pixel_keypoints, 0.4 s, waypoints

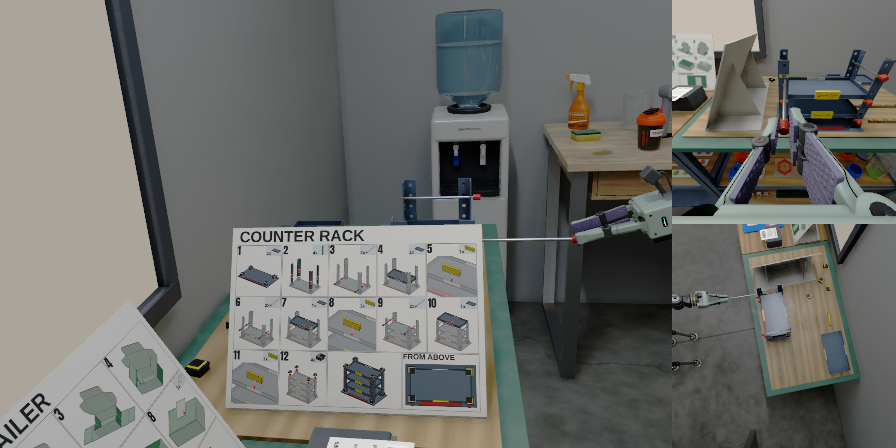R 443 18 1099, -91 30 30, 19 -34 92, 13. Base. Camera 627, -7 -94 -33

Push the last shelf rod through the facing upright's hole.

R812483503743514507741509496 B501500500
